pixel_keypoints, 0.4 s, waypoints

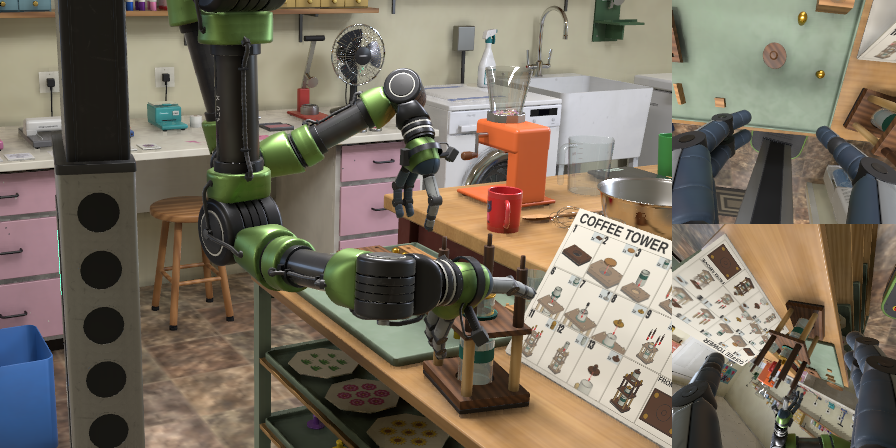R 203 133 1371, 38 42 83, -85 52 12, 126, tips 0 -75 146, 12 74 147, -12 74 147. L 154 -16 1860, -4 95 30, 45 29 -84, 70, tips 0 44 146, 12 -43 147, -12 -43 147. Base. Camera 725, 2 -96 -27

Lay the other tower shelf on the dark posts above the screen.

R620593500688600500599679500 L569420590578513588554494587t500500500i500500500m500500500
